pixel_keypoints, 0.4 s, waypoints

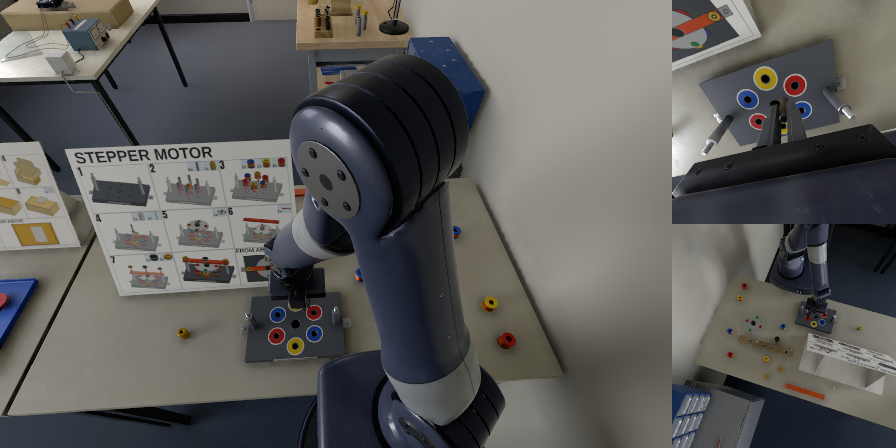R -77 180 694, 1 60 80, 100 -5 3, 11. Base. Head -3 53. Camera 758, 0 -60 -80

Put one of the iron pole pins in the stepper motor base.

R430617468435649472444649472 B500500500 E500500
